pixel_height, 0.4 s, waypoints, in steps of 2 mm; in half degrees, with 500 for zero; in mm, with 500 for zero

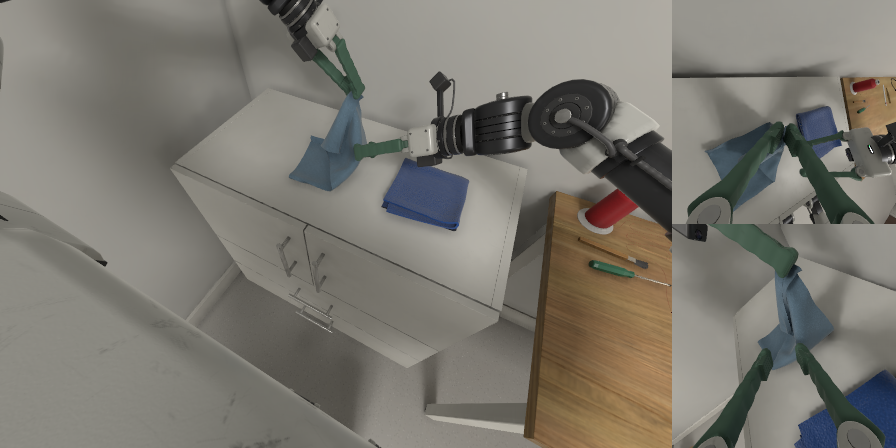R 69 384 451, -73 54 42, 67 41 63, 37. L 41 314 562, 60 80 2, 58 -43 -69, 3. Camera 1276, 0 83 56, 100 0 0

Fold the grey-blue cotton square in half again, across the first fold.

R363150445499507502499 L348087479500500500499
